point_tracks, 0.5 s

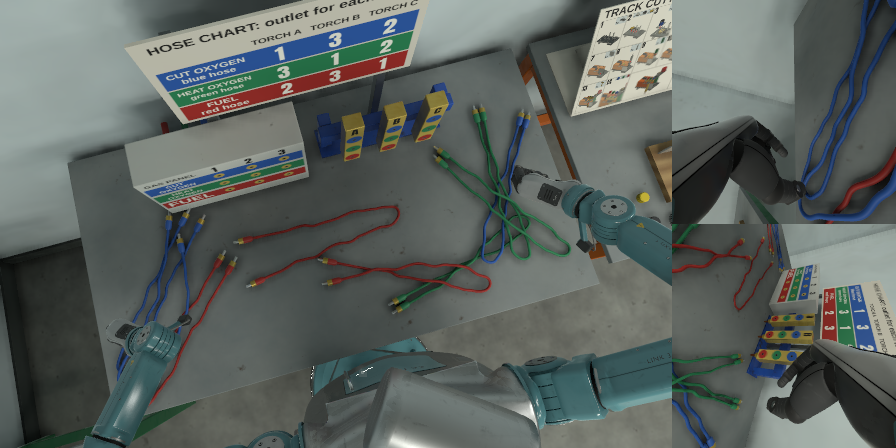R 410 -107 1062, 14 -47 87, -98 -21 4, 9, tips 15 29 124, 15 63 125, 6 44 74. L -480 282 1158, -23 56 80, 87 49 -9, 27, tips 15 -18 125, 15 -75 125, 6 -44 74. Base. Camera 1274, 0 -19 -98
0: (540.4, 196.5, 0.957)
1: (534.8, 174.1, 1.061)
2: (521.1, 171.2, 1.062)
3: (0.015, 0.029, 0.124)
4: (0.015, 0.063, 0.125)
5: (0.006, 0.044, 0.074)
10: (122.5, 324.0, 1.062)
11: (136.7, 349.5, 1.156)
12: (119.9, 339.3, 1.160)
13: (0.015, -0.018, 0.125)
14: (0.015, -0.075, 0.125)
15: (0.006, -0.044, 0.074)
base: (0.000, 0.000, 0.000)

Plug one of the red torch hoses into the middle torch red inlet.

0: (540.4, 196.5, 0.957)
1: (534.8, 174.1, 1.061)
2: (521.0, 171.2, 1.062)
4: (0.015, 0.064, 0.125)
10: (119.3, 321.2, 1.039)
11: (134.1, 347.7, 1.132)
12: (116.8, 337.2, 1.137)
15: (0.007, -0.044, 0.074)
